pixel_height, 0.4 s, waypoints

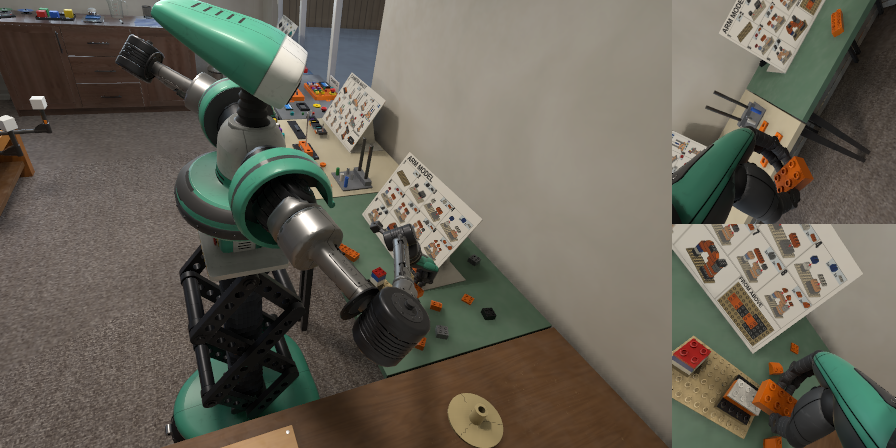R 295 755 740, 3 99 -15, 81 6 58, 26, tips 14 26 124, 22 66 126, 6 67 125, -11 43 56, -22 42 51. L -221 751 1299, -3 98 21, -100 -3 -1, 25, tips 16 -26 124, 24 -66 125, 7 -66 125, -10 -43 56, -22 -42 51. Base. Camera 884, 7 60 79, 99 -11 0

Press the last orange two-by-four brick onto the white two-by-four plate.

R407290090500500500485t503530489i498482494m499486494r500500500l500500500 L255166133500500500485t504470489i498515495m499517492r500500500l501501501 B500500500
